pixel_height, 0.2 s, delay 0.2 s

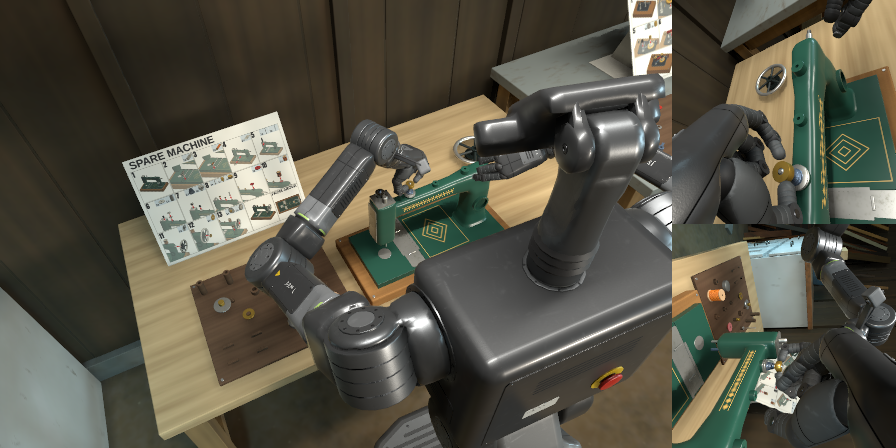R 260 755 793, -54 68 50, -78 -18 -60, 10, tips 15 29 124, 15 64 125, 6 43 75, -10 40 66, -22 39 59. L 103 799 809, 0 100 0, -65 0 -76, 11, tips 16 -29 107, 20 -66 108, 7 -44 70, -10 -41 63, -22 -40 56. Base. Camera 1036, -6 75 66, 100 8 0

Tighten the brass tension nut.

R482173280500500500501t500500500i499501501m500500500r500500499l500500500 L409186237500500500489t502491498i500511498m500500499r500500499l500499500 B500500500
